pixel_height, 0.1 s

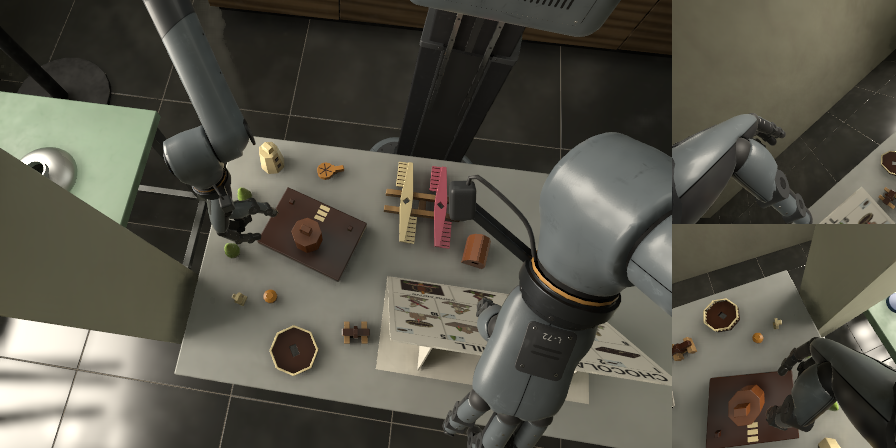R -164 825 272, 69 72 8, -63 65 -43, 29, tips 17 15 124, 26 77 125, 6 44 75, -13 40 66. L 126 459 2, 0 100 0, 27 0 96, 96, tips 17 13 122, 29 -106 123, 6 -107 125, -18 -107 121. Base. Camera 957, -2 95 31, 100 2 0

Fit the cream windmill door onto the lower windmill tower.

R250221137484483484497t500503499i499494499m500500499r500500500 L475367497 B500500500
